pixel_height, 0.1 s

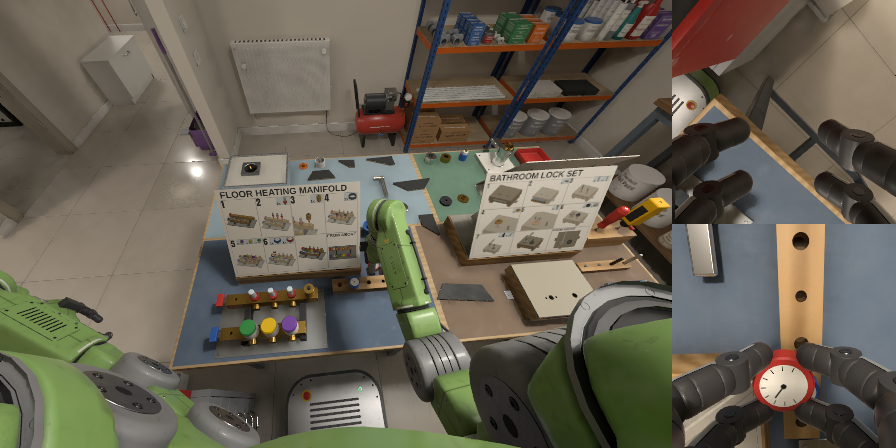R 120 713 353, 1 100 1, 8 0 -100, 13, tips 20 -14 145, 18 15 145, -18 14 145, -18 -14 145. L -581 641 135, 0 100 0, -76 0 65, 40, tips 18 28 147, 18 -28 146, -18 -28 146, -18 28 147. Base. Head -6 54. Camera 844, 0 81 58, 100 0 0

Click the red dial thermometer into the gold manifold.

R355263145500500501487t498514493i500475488m500479490r500524488 L093332204500500500501t500500500i500500500m500500500r500500500 B500500500
